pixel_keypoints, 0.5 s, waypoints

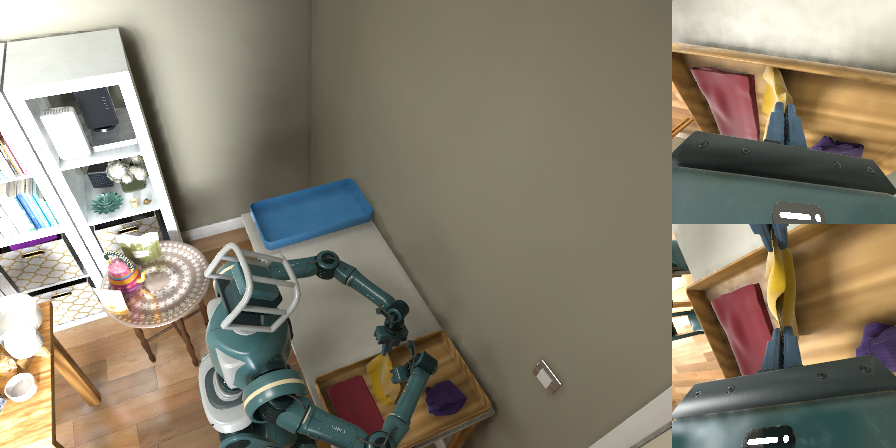R 210 545 1633, -35 50 79, 90 -5 43, 3. L 183 470 1714, -15 82 55, 95 -4 32, 3. Base. Camera 2451, 4 -68 -73

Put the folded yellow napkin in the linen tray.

R587719532568734530571732528 L561659524558691524555691526 B500500500
